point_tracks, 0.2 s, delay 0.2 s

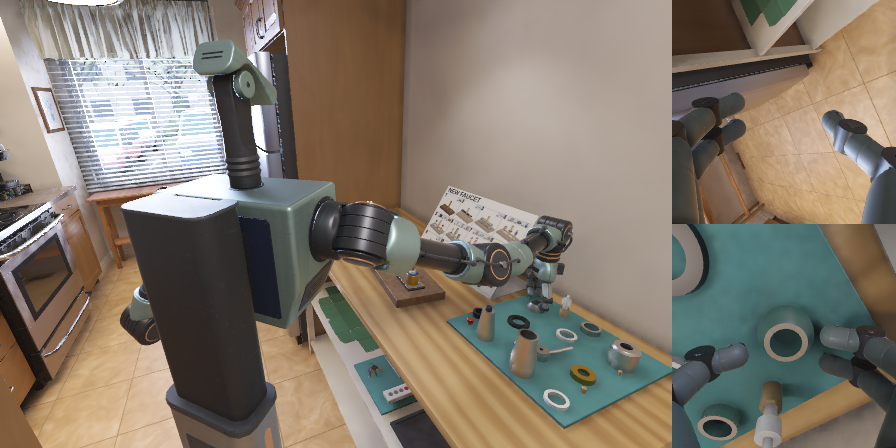R 606 234 972, 5 93 36, 26 -36 90, 50, tips 0 -34 131, 12 33 132, -12 33 132. L -280 239 1304, 20 41 89, -19 91 -37, 60, tips 0 39 145, 12 -38 147, -12 -38 146. Base. Camera 1498, -5 -93 -37
0: (544.1, 265.7, 0.928)
1: (540.2, 307.9, 0.941)
2: (533.1, 294.4, 1.004)
3: (0.000, -0.034, 0.131)
4: (0.012, 0.033, 0.132)
5: (-0.012, 0.033, 0.132)
10: (252.7, 274.3, 1.197)
11: (262.9, 292.0, 1.289)
12: (268.2, 272.6, 1.319)
13: (0.000, 0.039, 0.145)
14: (0.012, -0.038, 0.147)
15: (-0.012, -0.038, 0.146)
base: (0.000, 0.000, 0.000)

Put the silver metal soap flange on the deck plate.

0: (543.6, 267.7, 0.931)
1: (539.7, 309.8, 0.943)
2: (532.7, 296.1, 1.006)
10: (252.8, 274.3, 1.198)
11: (262.9, 292.1, 1.289)
12: (268.2, 272.7, 1.319)
